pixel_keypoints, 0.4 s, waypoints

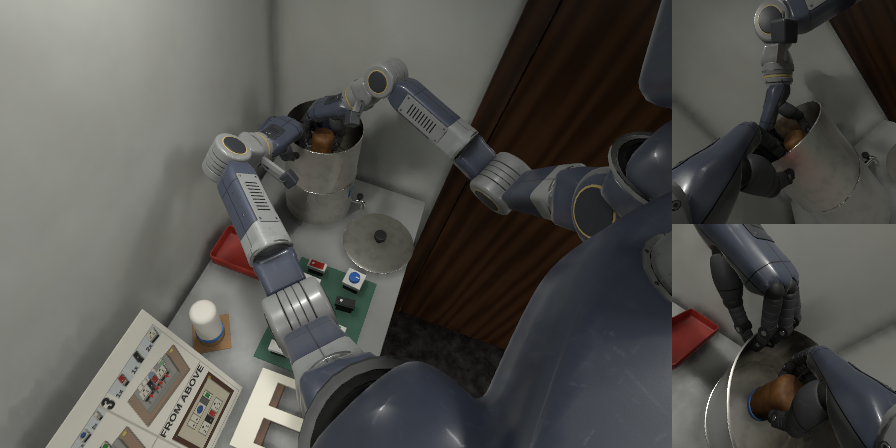R -33 -193 991, -10 58 81, -92 -35 14, 44, tips 14 16 124, 21 74 125, 4 77 126, -13 69 122, -27 70 109. L -85 -159 927, 16 20 97, -50 86 -9, 0, tips 15 -39 124, 20 -53 125, 5 -56 125, -12 -67 122, -27 -77 108. Base. Camera 1638, 9 -58 -81

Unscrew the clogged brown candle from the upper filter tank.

R491314498498377504477375492t502538488i499476493m501485496r500494499l500500500 L445357501459395501462387501t505474488i500510496m500511493r500505499l501504500 B500500500
